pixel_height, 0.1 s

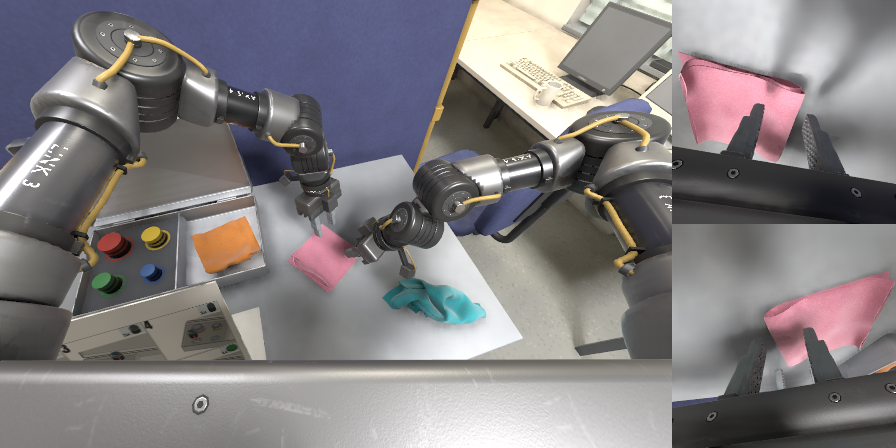R 49 555 305, -44 86 27, -63 -9 -77, 41. L -29 558 368, 12 97 -21, 63 9 77, 42. Base. Head 0 56. Camera 599, 0 83 56, 100 0 0

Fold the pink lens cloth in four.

R354248029500500500500 L324228027
